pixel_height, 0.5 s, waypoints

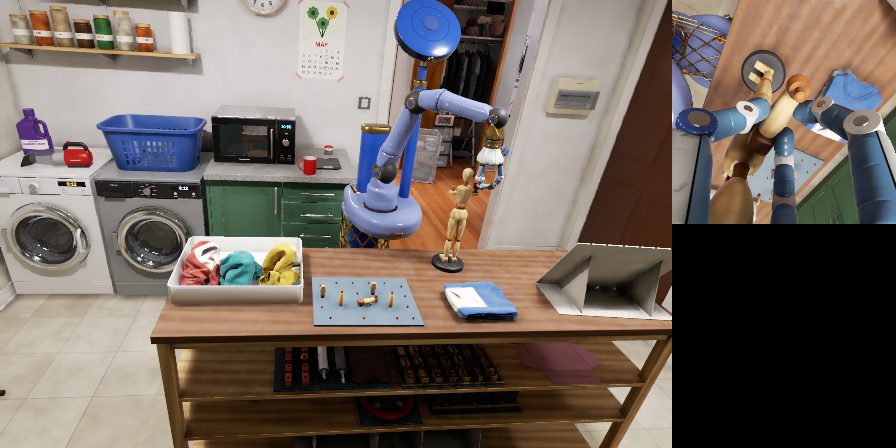R 593 501 1422, 7 100 2, 8 1 -100, 20, tips 0 -22 146, 15 8 145, -14 8 144. Base. Camera 860, 3 44 90, 100 -7 0

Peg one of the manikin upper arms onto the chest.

R483188347500500500498t500500499i501500500m500499500 B500500500
